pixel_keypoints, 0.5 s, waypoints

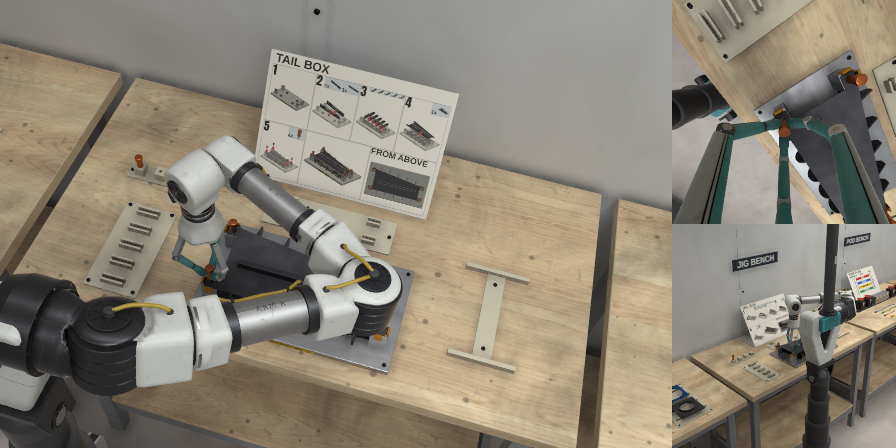R -251 92 1560, -4 57 82, 98 -16 15, 10, tips 0 -11 200, 10 6 201, -10 6 200. Base. Camera 1446, 6 -58 -81

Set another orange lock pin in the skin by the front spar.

R366525507369575508379572507t500506498i493495498m507497498 B500500500
